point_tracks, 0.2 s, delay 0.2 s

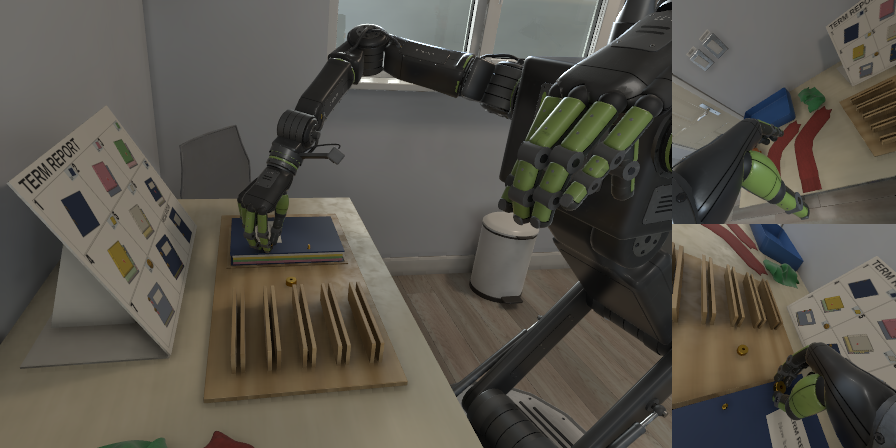R -129 34 883, -7 90 42, -53 33 -78, 12, tips 15 33 124, 24 59 126, 6 60 125, -10 40 63, -21 39 57. L 189 -25 372, -6 90 43, 92 -12 38, 96, tips 15 12 123, 21 -106 124, 4 -106 125, -13 -107 122, -28 -104 102. Base. Camera 466, 6 -90 -43
0: (267.5, 181.3, 0.832)
1: (272.4, 238.0, 0.896)
2: (261.7, 243.9, 0.871)
3: (0.015, 0.033, 0.124)
4: (0.024, 0.059, 0.126)
5: (0.006, 0.060, 0.125)
6: (-0.010, 0.040, 0.063)
7: (-0.021, 0.039, 0.057)
10: (620.3, 29.8, 0.321)
11: (621.8, 185.6, 0.394)
12: (515.9, 199.2, 0.350)
13: (0.015, 0.012, 0.123)
14: (0.021, -0.106, 0.124)
15: (0.004, -0.106, 0.125)
16: (-0.013, -0.107, 0.122)
17: (-0.028, -0.104, 0.102)
base: (0.000, 0.000, 0.000)

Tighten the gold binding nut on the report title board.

0: (267.7, 182.0, 0.833)
1: (272.1, 240.3, 0.889)
2: (262.7, 242.6, 0.878)
3: (0.016, 0.042, 0.122)
4: (0.022, 0.052, 0.124)
5: (0.006, 0.054, 0.123)
6: (-0.010, 0.040, 0.058)
7: (-0.021, 0.040, 0.054)
10: (620.1, 29.6, 0.321)
11: (621.8, 185.5, 0.394)
12: (516.0, 199.1, 0.350)
